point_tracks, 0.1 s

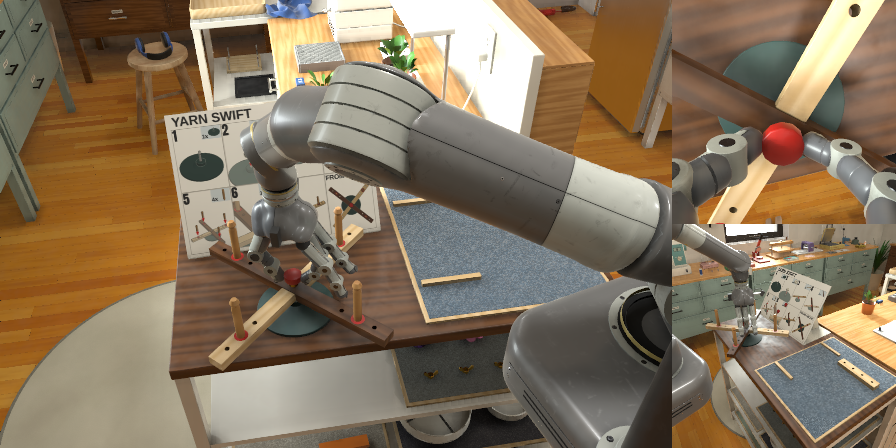R -79 91 1136, 7 77 63, 98 6 -18, 27, tips 0 -28 175, 30 103 173, 0 23 177, -30 95 176. Base. Camera 885, -4 -77 -64
0: (284.0, 221.9, 1.060)
1: (279.4, 271.5, 1.140)
2: (304.4, 273.3, 1.132)
3: (0.000, -0.028, 0.175)
4: (0.030, 0.103, 0.173)
5: (0.000, 0.023, 0.177)
6: (-0.030, 0.095, 0.176)
base: (0.000, 0.000, 0.000)

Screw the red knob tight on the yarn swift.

0: (284.1, 222.1, 1.060)
1: (279.7, 271.8, 1.139)
2: (304.3, 273.3, 1.132)
3: (0.000, -0.029, 0.176)
4: (0.030, 0.104, 0.173)
